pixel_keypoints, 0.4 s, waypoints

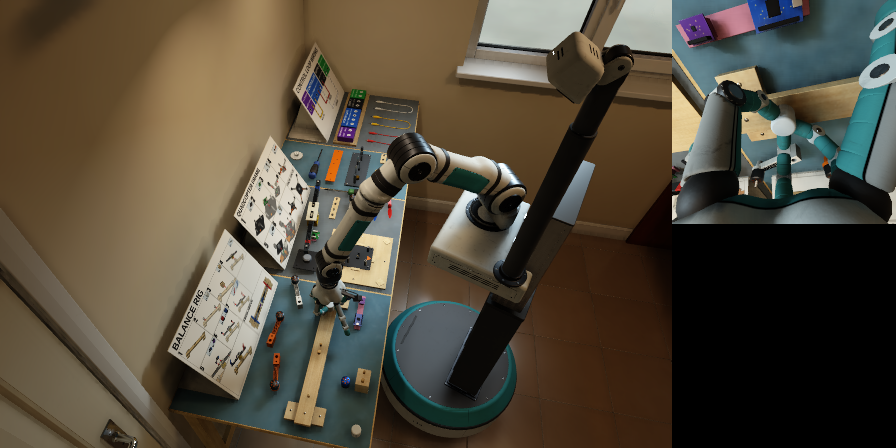R -23 276 1535, -1 65 76, -98 15 -15, 20, tips 0 -21 131, 112 -36 130, 11 13 132, -10 13 132, -111 -36 130. Base. Camera 1378, 1 -65 -76

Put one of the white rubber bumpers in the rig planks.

R492592500499619500484623499t500497500i501500499m502503500r498502500l500500500 B500500500
